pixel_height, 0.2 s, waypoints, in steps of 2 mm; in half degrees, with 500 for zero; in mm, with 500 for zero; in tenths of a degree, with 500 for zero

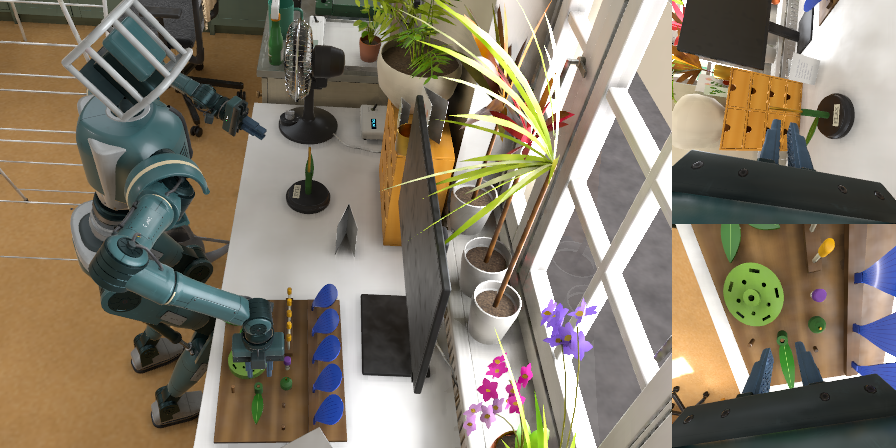R -104 1283 780, 0 100 -1, 100 0 8, 32. L -158 1166 1512, 84 24 -48, -21 97 12, 11. Base. Camera 2111, 4 71 70, 100 -6 0

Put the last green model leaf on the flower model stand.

R258375407501503499500 L260132473 B500500500
